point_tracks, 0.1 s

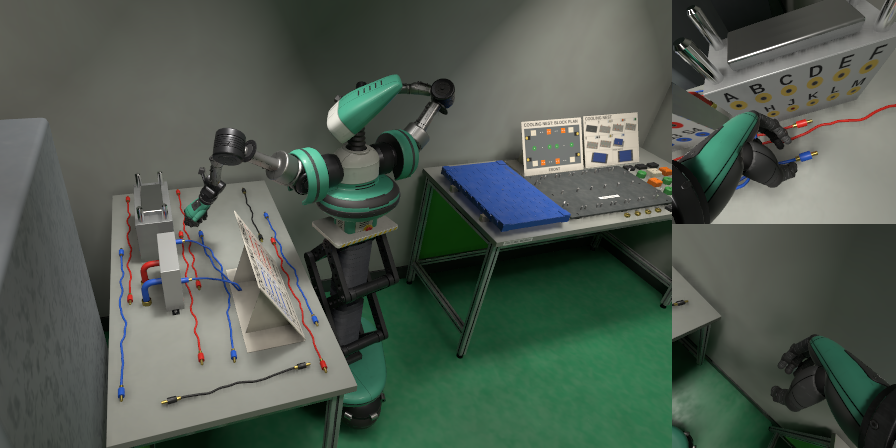R 20 -432 2226, -7 83 56, -54 -51 67, 28, tips 15 25 124, 21 68 125, 4 68 126, -12 69 122, -28 71 109. L -544 -15 1986, 0 52 86, 87 -41 25, 28, tips 15 -25 125, 23 -69 126, 6 -68 126, -10 -40 66, -21 -39 59. Base. Camera 2093, 8 -82 -56
0: (341.7, 99.8, 2.159)
1: (342.5, 127.9, 2.210)
2: (336.6, 123.8, 2.242)
3: (0.015, 0.025, 0.124)
4: (0.021, 0.068, 0.125)
5: (0.004, 0.068, 0.126)
6: (-0.012, 0.069, 0.122)
7: (-0.028, 0.071, 0.109)
10: (190.5, 202.5, 1.884)
11: (203.6, 216.7, 1.992)
12: (192.1, 221.7, 1.980)
13: (0.015, -0.025, 0.125)
14: (0.023, -0.069, 0.126)
15: (0.006, -0.068, 0.126)
16: (-0.010, -0.040, 0.066)
17: (-0.021, -0.039, 0.059)
base: (0.000, 0.000, 0.000)

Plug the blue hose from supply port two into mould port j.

0: (341.7, 99.8, 2.158)
1: (342.4, 127.9, 2.209)
2: (336.6, 123.8, 2.242)
3: (0.015, 0.025, 0.125)
10: (186.7, 205.0, 1.891)
11: (201.2, 219.5, 1.997)
12: (189.7, 224.1, 1.988)
13: (0.015, -0.025, 0.124)
14: (0.024, -0.069, 0.126)
16: (-0.010, -0.040, 0.065)
